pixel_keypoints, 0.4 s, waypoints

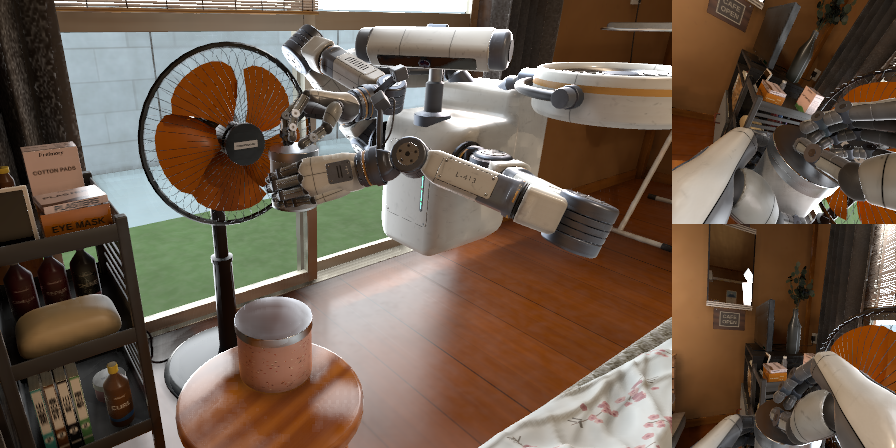R -64 -146 851, -44 83 -35, -84 -52 -16, 5, tips 16 38 124, 21 58 125, 4 58 125, -12 62 122, -27 61 109. L -72 -82 887, -53 10 84, 83 -16 54, 77, tips 12 -4 125, 20 -96 125, 3 -96 125, -14 -93 121, -27 -92 108. Camera 885, 1 -92 -39

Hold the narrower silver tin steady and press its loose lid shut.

R492313506470396508454381507t497493501i500500500m500500500r500493499l500500500 L495406498478423493441429503t506461494i500520501m501513499r501506500l500500500
